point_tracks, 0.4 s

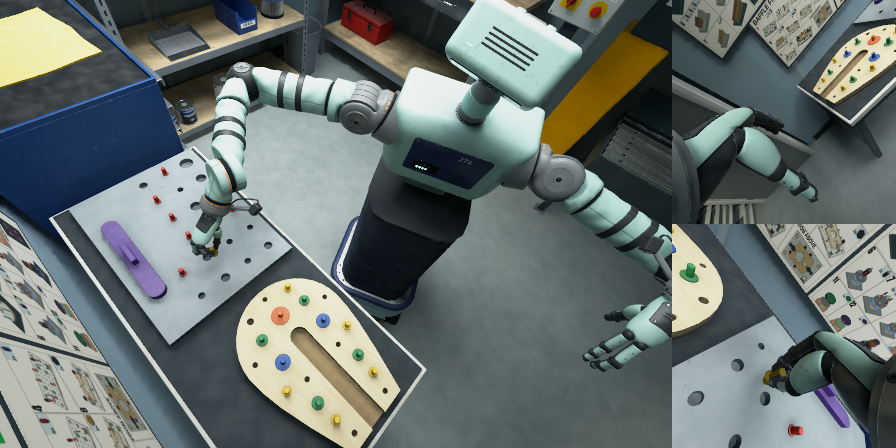R -297 61 733, -13 52 84, -57 65 -50, 4, tips 12 30 105, 18 47 106, 3 45 104. L 445 190 510, -13 53 84, 70 -55 45, 81, tips 13 10 103, 18 -89 104, 3 -90 105. Base. Camera 794, 13 -53 -84
0: (199.3, 222.3, 0.632)
1: (215.2, 245.1, 0.739)
2: (207.6, 252.0, 0.727)
3: (0.012, 0.030, 0.105)
4: (0.018, 0.047, 0.106)
5: (0.003, 0.045, 0.104)
10: (677.4, 317.0, 0.410)
11: (609.6, 315.8, 0.533)
12: (591.0, 358.8, 0.488)
13: (0.013, 0.010, 0.103)
14: (0.018, -0.089, 0.104)
15: (0.003, -0.090, 0.105)
base: (0.000, 0.000, 0.000)

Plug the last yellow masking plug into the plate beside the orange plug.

0: (219.7, 256.4, 0.600)
1: (232.4, 276.0, 0.705)
2: (226.7, 283.0, 0.695)
3: (0.015, 0.040, 0.102)
4: (0.017, 0.038, 0.102)
5: (0.003, 0.045, 0.105)
10: (677.1, 316.6, 0.410)
11: (609.4, 315.5, 0.534)
12: (590.8, 358.4, 0.488)
